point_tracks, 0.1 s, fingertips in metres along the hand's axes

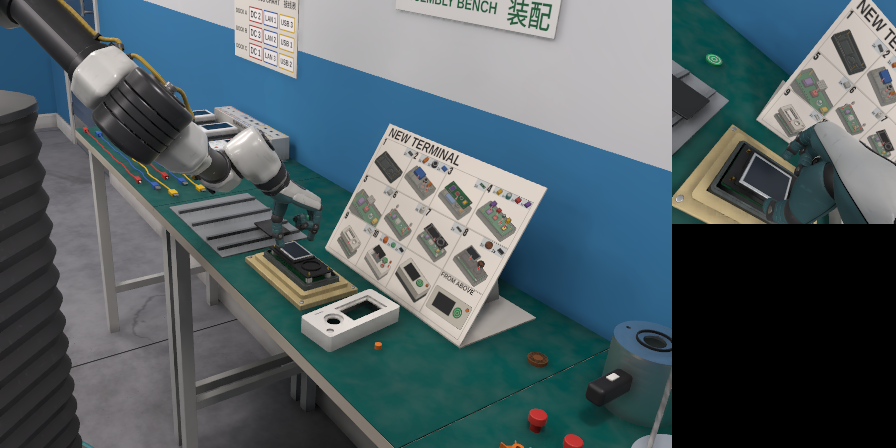R -78 27 1277, -5 91 41, 83 -19 52, 34, tips 15 13 125, 15 81 126, 6 43 74, -10 39 64, -22 40 57. Base. Camera 625, 5 -91 -41
0: (296.6, 179.4, 1.229)
1: (283.0, 239.6, 1.263)
2: (306.7, 234.2, 1.291)
3 thumb: (0.015, 0.013, 0.125)
4 index: (0.015, 0.081, 0.126)
5 middle: (0.006, 0.043, 0.074)
6 ring: (-0.010, 0.039, 0.064)
7 little: (-0.022, 0.040, 0.057)
base: (0.000, 0.000, 0.000)

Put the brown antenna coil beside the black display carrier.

0: (296.6, 179.4, 1.228)
1: (280.4, 240.2, 1.260)
2: (309.2, 233.7, 1.294)
3 thumb: (0.015, 0.003, 0.126)
4 index: (0.015, 0.092, 0.127)
5 middle: (0.007, 0.043, 0.074)
7 little: (-0.022, 0.040, 0.058)
